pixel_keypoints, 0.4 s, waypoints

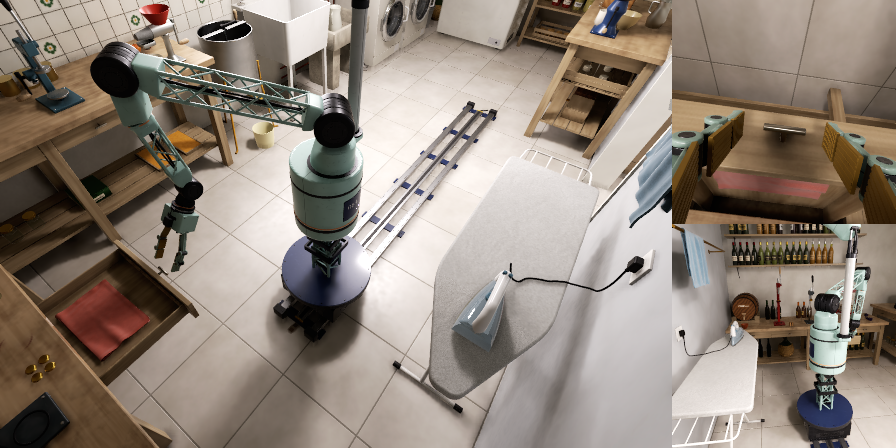R -709 152 1461, -38 88 27, 80 46 -37, 100. Base. Camera 1864, 2 -65 -76

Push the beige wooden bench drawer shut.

R327532482311559481329581481 B500500500
